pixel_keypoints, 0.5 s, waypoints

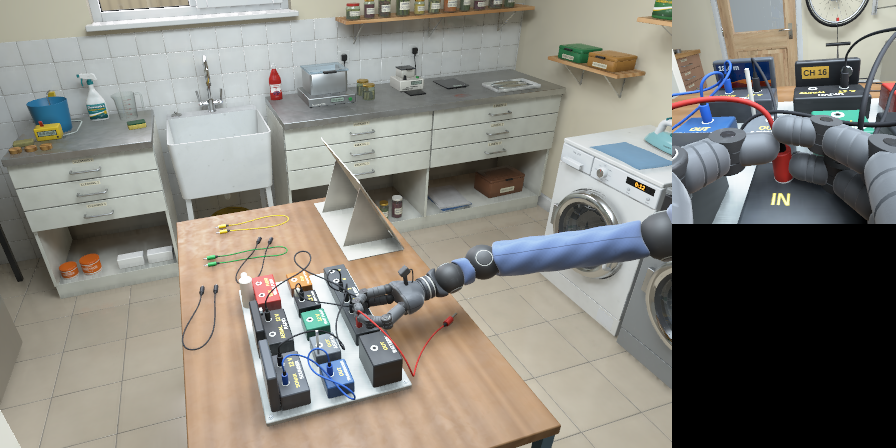R 51 225 1192, -91 33 -25, -36 -33 87, 0, tips 0 -15 159, 15 1 159, -15 14 161. Base. Camera 871, -3 -87 -50

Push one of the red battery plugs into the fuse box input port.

R563614502521643505519639499t500514491i500491495m500487493 B500500500
